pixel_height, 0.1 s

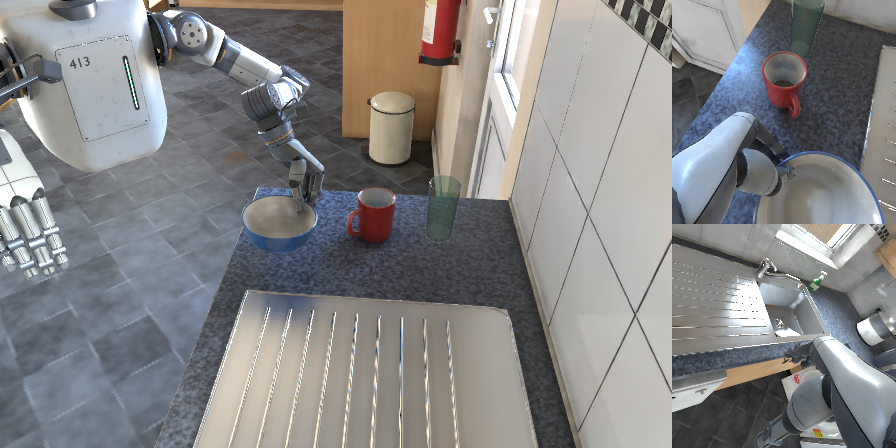R -369 416 521, 0 100 0, 63 0 -77, 96, tips 15 -12 123, 21 106 124, 4 106 125, -13 107 122, -28 104 102. L -64 615 861, -5 78 -62, -75 -44 -50, 0, tips 15 -39 123, 18 -53 125, 2 -50 124, -12 -44 121, -28 -49 109. Camera 706, 0 60 80, 100 0 0

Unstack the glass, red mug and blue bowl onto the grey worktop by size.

R040237290 L308199090500502500500t506468483i502516493m504511494r501503499l500500500
